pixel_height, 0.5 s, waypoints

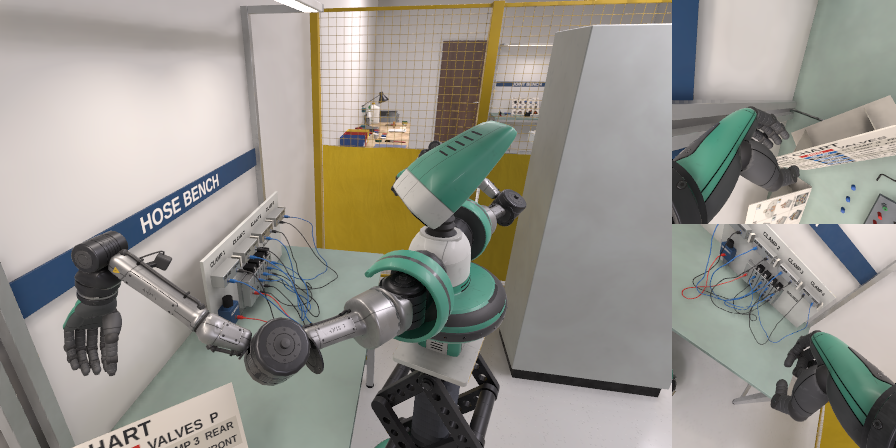R 268 504 1412, 0 100 0, -99 0 10, 10, tips 17 29 106, 17 65 108, 7 43 74, -10 40 66, -22 39 59. L -412 502 521, 16 86 -48, 68 -45 -57, 42, tips 15 -18 124, 21 -75 125, 4 -75 125, -13 -76 122, -27 -77 110. Base. Camera 886, 0 40 92, 100 1 0

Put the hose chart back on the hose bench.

R404197382500500500501t500500500i500500500m500500500r500501499l500500500 L115395319516538467499t500500500i500500500m500500500r500499500l500500500 B500500499
